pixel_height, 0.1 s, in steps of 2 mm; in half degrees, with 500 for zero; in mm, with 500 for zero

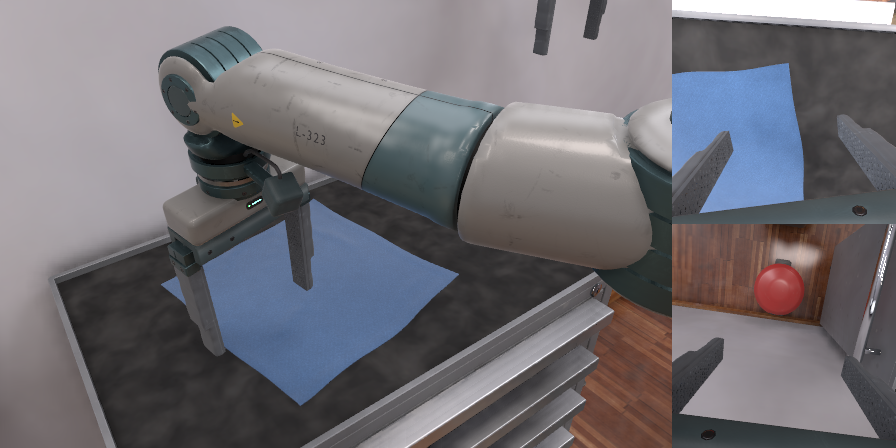R 405 310 1022, 0 100 0, -84 0 -55, 128. L -102 407 445, 0 100 7, -70 5 -71, 114. Camera 1468, -3 56 83, 100 5 0

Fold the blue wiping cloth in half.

R566038579 L258341506500498501460
